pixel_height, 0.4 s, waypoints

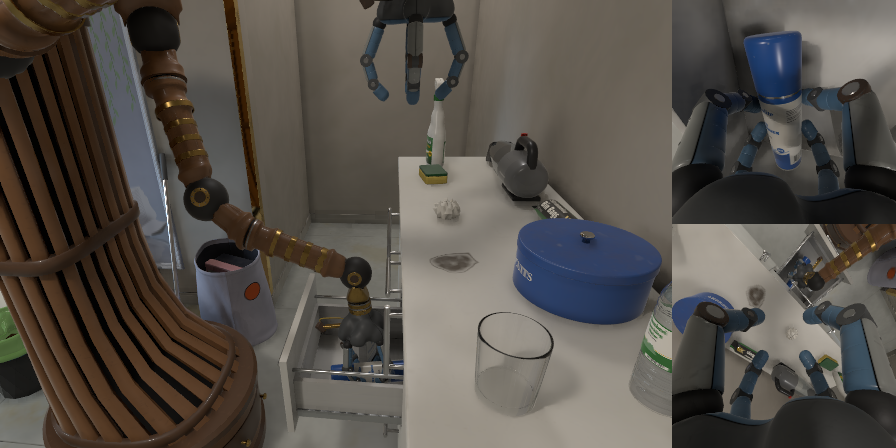R 132 95 759, 0 100 0, 13 0 99, 80, tips 0 -50 179, 49 0 179, 0 50 179, -50 0 179. L 56 816 817, 10 98 -18, -67 20 71, 64, tips 0 43 176, 39 -15 175, 7 -42 176, -39 11 175. Camera 869, -2 42 91, 100 4 0

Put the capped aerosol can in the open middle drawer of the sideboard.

R411089773500500500499t500501500i500500500m500500500r500500500 L364374035520511503486t500482492i475521489m491524490r524482489
